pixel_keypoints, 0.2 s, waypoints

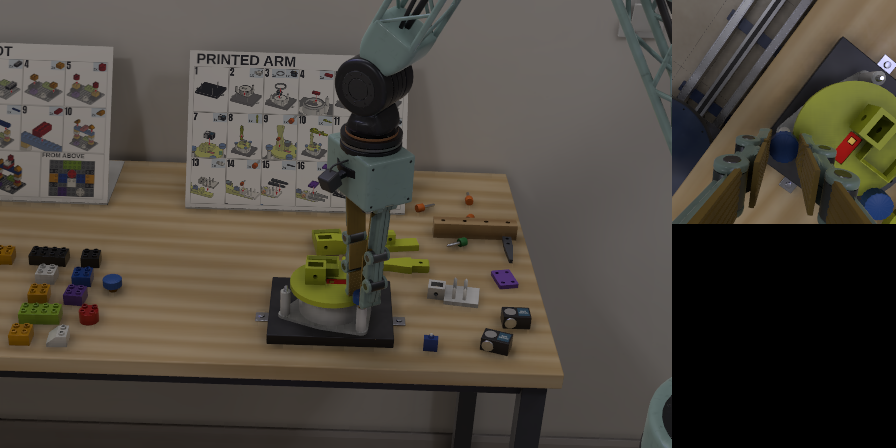R 42 96 1724, -3 88 48, -49 -43 76, 29. Base. Camera 1813, 4 -88 -48

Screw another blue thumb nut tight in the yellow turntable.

R530489500528600502524582499
